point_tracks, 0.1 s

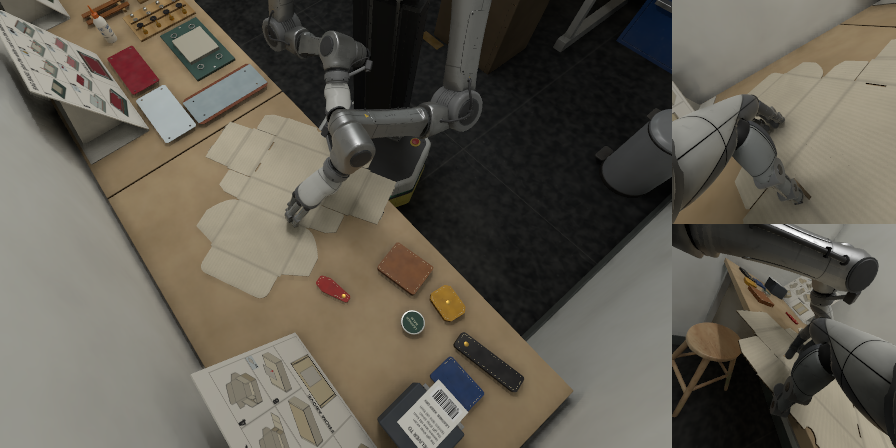R 23 -239 1009, 4 69 72, -3 72 -69, 28, tips 15 20 122, 17 81 123, 6 47 80, -11 43 71. L -72 -56 943, -8 30 95, 78 -58 25, 104, tips 9 12 132, 25 -112 135, 8 -111 135, -11 -113 131. Base. Camera 1654, -5 -40 -91
0: (341.9, 98.3, 0.922)
1: (343.2, 133.7, 1.025)
2: (342.9, 143.2, 0.992)
3: (0.015, 0.020, 0.122)
4: (0.017, 0.081, 0.123)
5: (0.006, 0.047, 0.080)
6: (-0.011, 0.043, 0.071)
10: (308.3, 183.6, 0.828)
11: (326.1, 189.0, 0.958)
12: (288.7, 215.3, 0.927)
13: (0.009, 0.012, 0.132)
14: (0.025, -0.112, 0.135)
15: (0.008, -0.111, 0.135)
16: (-0.011, -0.113, 0.131)
base: (0.000, 0.000, 0.000)

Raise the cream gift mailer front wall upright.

0: (341.8, 98.8, 0.922)
1: (343.1, 134.1, 1.025)
2: (342.8, 143.6, 0.992)
5: (0.006, 0.047, 0.081)
6: (-0.011, 0.043, 0.072)
10: (309.6, 187.4, 0.841)
11: (326.2, 191.8, 0.968)
12: (293.3, 216.2, 0.944)
13: (0.010, 0.006, 0.133)
15: (0.003, -0.090, 0.137)
